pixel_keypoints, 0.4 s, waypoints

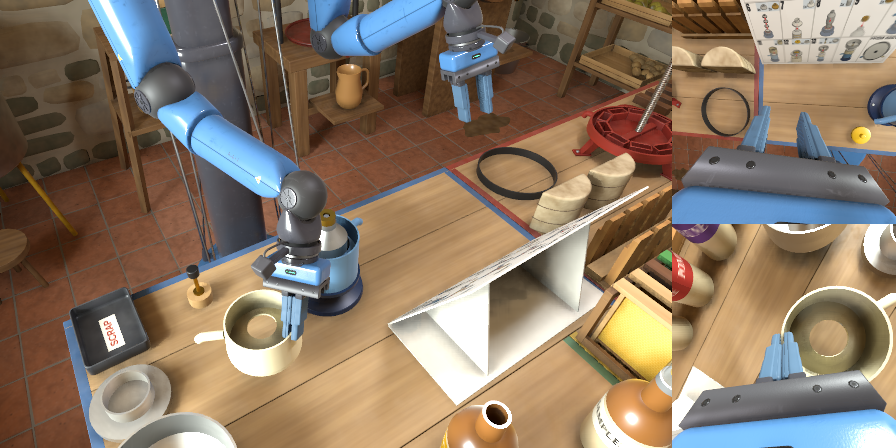R -70 172 772, -9 96 26, -94 -16 31, 4. L 271 -221 920, 27 83 50, -90 40 -18, 39. Base. Camera 776, 1 -72 -69

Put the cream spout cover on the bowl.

R490403430489522433478519431 L629237500 B500500500
